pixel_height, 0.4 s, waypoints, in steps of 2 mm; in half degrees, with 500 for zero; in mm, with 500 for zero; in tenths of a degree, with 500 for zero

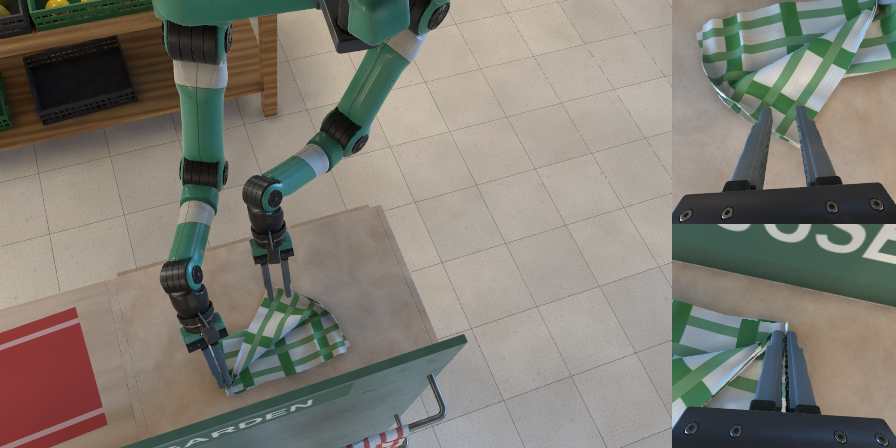R -121 1326 307, 31 73 -61, -89 0 -45, 3. L -17 1310 490, 15 85 -51, -96 0 -28, 26. Base. Camera 2488, 7 89 45, 100 -8 0

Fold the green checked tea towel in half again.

R223379581500500500497 L274296579503488501500 B500500500
